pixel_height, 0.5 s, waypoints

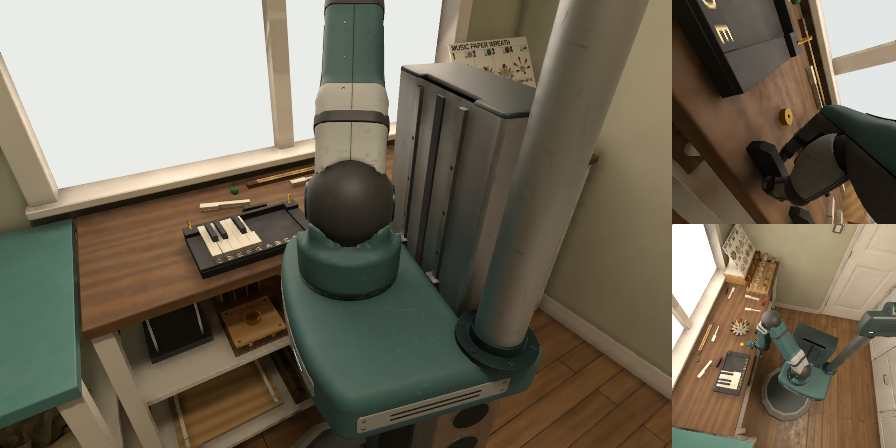R 48 548 872, 42 88 24, -50 0 87, 9, tips 15 28 124, 16 61 126, 6 43 74. Base. Camera 574, 0 54 84, 100 0 0

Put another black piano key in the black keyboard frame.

R353221028500500500492t500505500i500496500m499500500 B500500500
